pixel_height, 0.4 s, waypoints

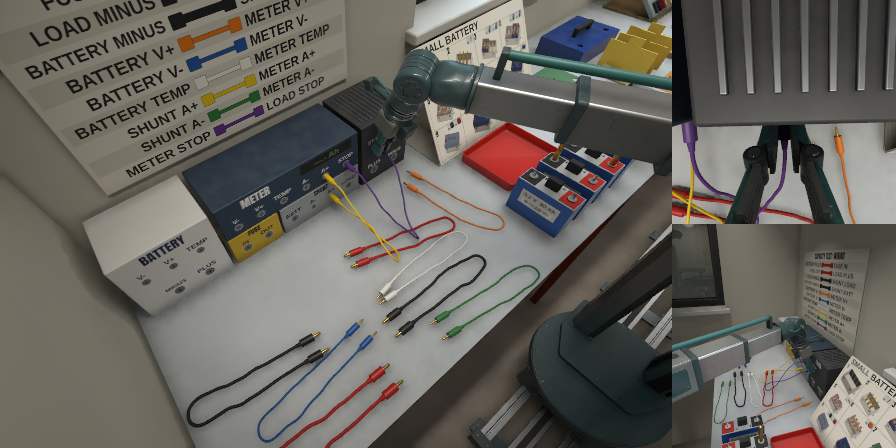R 71 575 662, -22 93 28, 78 0 62, 11. Base. Camera 700, -5 80 60, 100 6 0

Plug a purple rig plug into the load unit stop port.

R380146125501500501513 B500500500
